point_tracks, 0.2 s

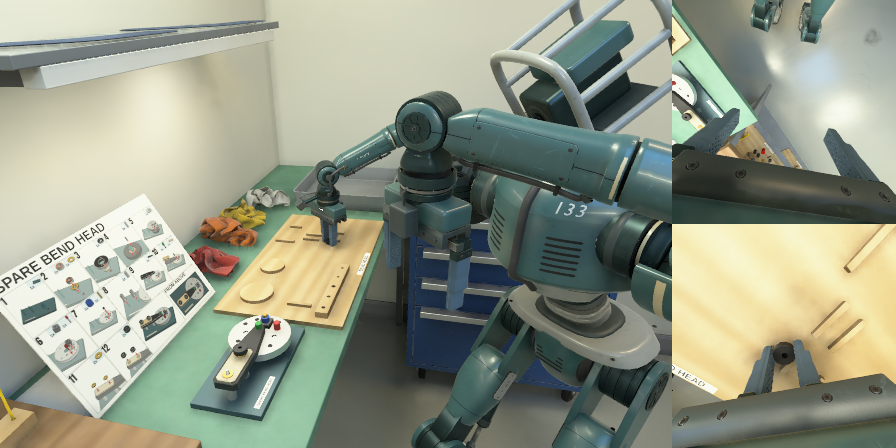R -19 47 1383, 3 90 43, -63 -31 71, 26. L 114 72 619, 4 90 43, 53 35 -78, 110. Base. Camera 662, -4 -90 -43
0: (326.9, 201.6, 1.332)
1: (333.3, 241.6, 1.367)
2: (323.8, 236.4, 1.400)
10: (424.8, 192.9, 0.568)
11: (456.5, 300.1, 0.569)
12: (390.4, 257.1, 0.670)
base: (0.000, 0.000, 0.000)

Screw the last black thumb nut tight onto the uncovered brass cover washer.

0: (326.8, 201.5, 1.332)
1: (330.6, 240.0, 1.376)
2: (326.3, 237.7, 1.390)
10: (424.7, 193.0, 0.568)
11: (456.4, 300.1, 0.569)
12: (390.4, 257.1, 0.670)
